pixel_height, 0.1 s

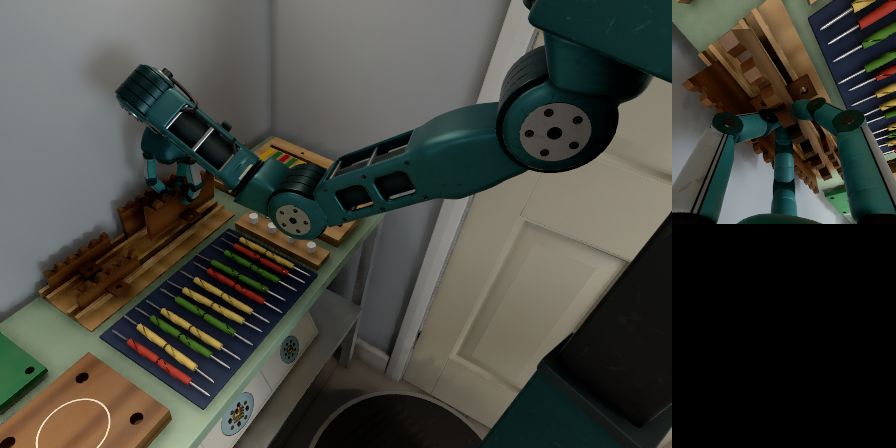R -238 551 658, -4 100 0, -3 0 -100, 3, tips 0 -6 150, 15 9 153, -6 3 149. Base. Camera 653, 7 67 74, 99 -10 0

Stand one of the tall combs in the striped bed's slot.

R183183111496514518517t500520486i467481474m524486480 B500500500
